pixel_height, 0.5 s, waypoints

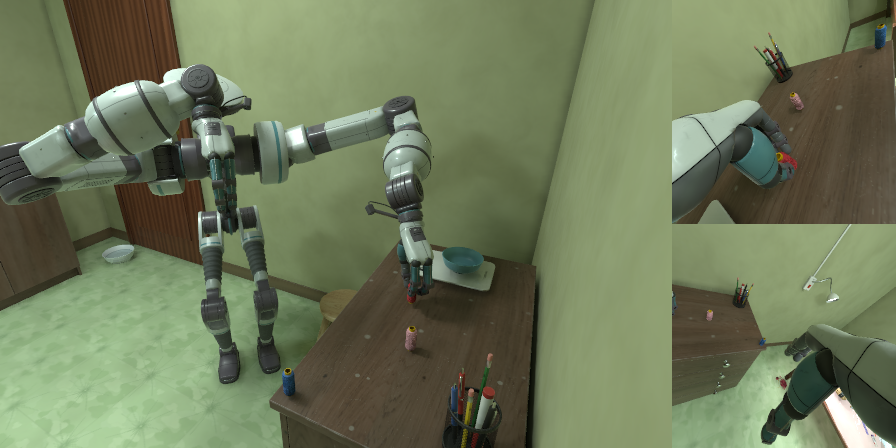R -257 283 808, 0 100 0, 29 0 -96, 119, tips 21 -14 152, 30 130 154, 6 130 155. L 192 547 807, 0 100 0, -29 0 96, 15, tips 21 -37 153, 30 -73 154, 5 -73 155. Camera 610, 0 41 91, 100 1 0

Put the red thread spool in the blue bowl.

R226192327 L420261125500500500485t501495499i500502499m500502499
